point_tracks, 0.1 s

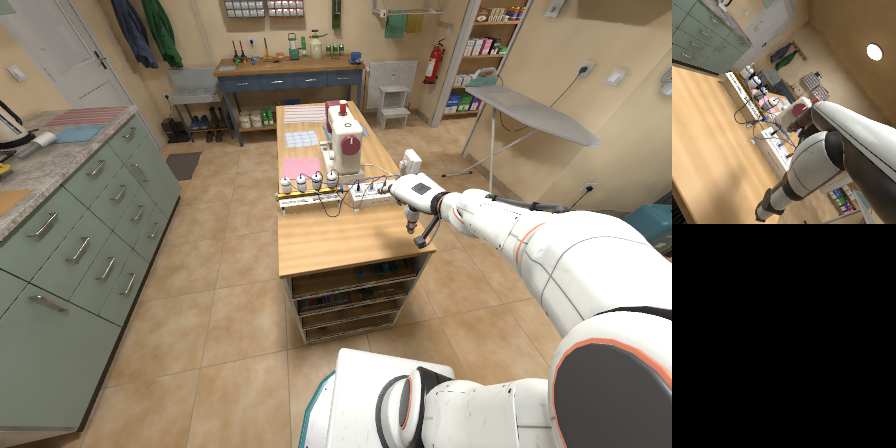R 195 -48 732, 0 27 96, -56 -80 22, 99, tips 22 -16 175, 21 148 176, 9 61 105, -14 57 94, -30 55 85. Camera 686, 0 -68 -74
0: (405.9, 193.8, 0.616)
1: (406.0, 223.0, 0.719)
2: (383.5, 194.3, 0.745)
3: (0.022, -0.016, 0.175)
4: (0.021, 0.148, 0.176)
5: (0.009, 0.061, 0.105)
6: (-0.014, 0.057, 0.094)
7: (-0.030, 0.055, 0.085)

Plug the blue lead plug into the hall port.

done
